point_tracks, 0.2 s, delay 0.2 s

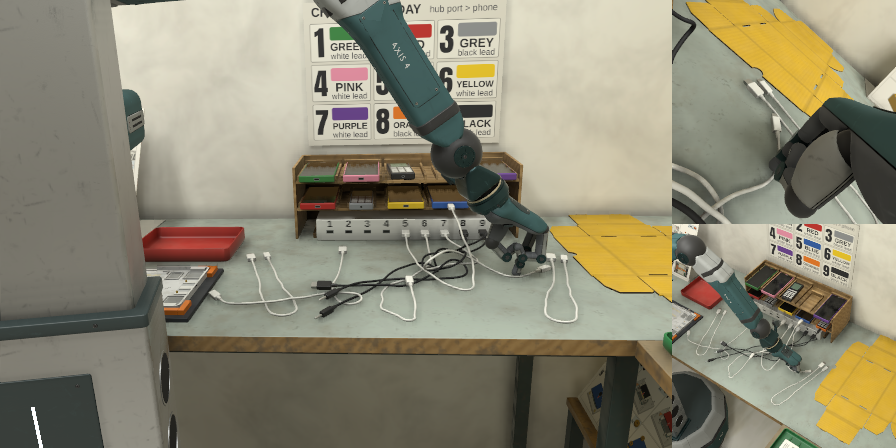R 299 76 922, 3 92 39, 100 -3 -1, 0, tips 21 44 80, 17 48 124, 6 44 74. Base. Camera 1178, -3 -96 -29
0: (522.6, 200.7, 0.876)
1: (509.3, 268.7, 0.923)
2: (521.4, 268.4, 0.922)
3: (0.021, 0.044, 0.080)
4: (0.017, 0.048, 0.124)
5: (0.006, 0.044, 0.074)
base: (0.000, 0.000, 0.000)

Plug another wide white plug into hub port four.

0: (524.6, 203.5, 0.861)
1: (511.0, 272.5, 0.907)
2: (523.4, 272.2, 0.907)
4: (0.017, 0.048, 0.125)
